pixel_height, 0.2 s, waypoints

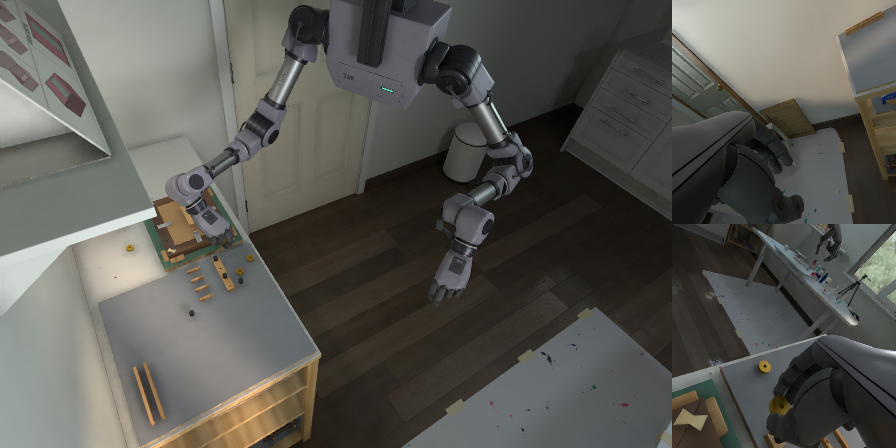R -285 1059 875, 3 100 -2, 88 -3 -47, 18, tips 15 29 124, 22 62 125, 5 61 125, -11 40 59, -27 38 54. L 348 940 635, -1 100 0, 47 1 88, 34, tips 15 -23 124, 23 -71 125, 5 -71 125, -11 -40 66, -27 -38 60. Base. Camera 1142, 6 73 68, 100 -8 0

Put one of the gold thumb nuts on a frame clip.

R222238090500500500485t501511498i500495499m500494498r500501498l500501499 L436291202500500500501t500500500i500500500m500500499r500500500l500500499 B500500500
